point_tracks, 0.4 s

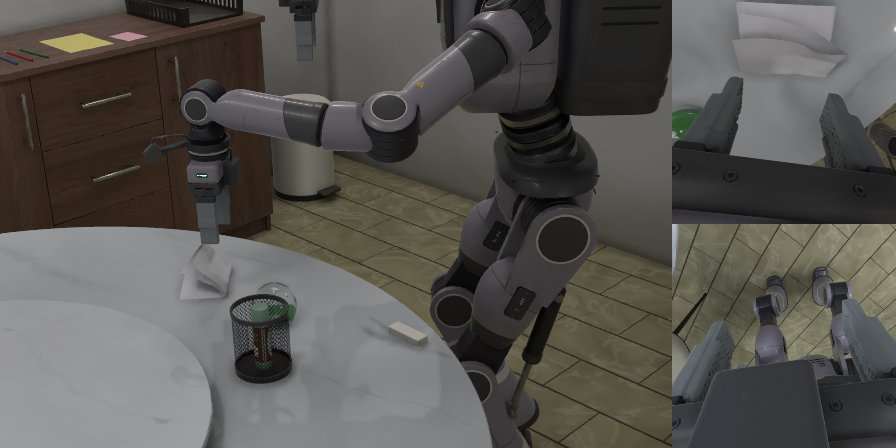R -54 -329 1853, 4 91 41, 3 -41 91, 94. L -195 4 1618, 4 91 41, 14 -41 90, 66. Camera 762, -4 -91 -41
0: (302.6, -19.6, 1.804)
1: (303.8, 53.7, 1.801)
2: (307.4, 38.5, 1.905)
10: (208.3, 155.8, 1.569)
11: (221.2, 214.5, 1.657)
12: (208.0, 236.6, 1.580)

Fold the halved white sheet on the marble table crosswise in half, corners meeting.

0: (302.6, -19.6, 1.804)
1: (303.9, 53.7, 1.801)
2: (307.5, 38.5, 1.905)
10: (223.5, 189.3, 1.593)
11: (232.2, 245.8, 1.681)
12: (226.8, 268.7, 1.603)
